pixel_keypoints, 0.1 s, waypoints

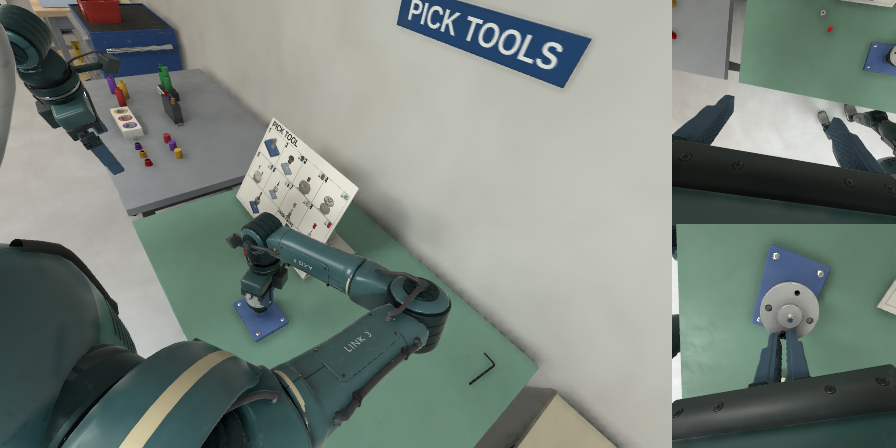R -157 168 744, -11 73 68, 35 -61 71, 8. L -435 -147 628, -2 51 86, 54 73 -42, 110. Base. Camera 747, 11 -73 -68

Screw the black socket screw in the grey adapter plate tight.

R427559498426614503433607492 L229304501 B500500500
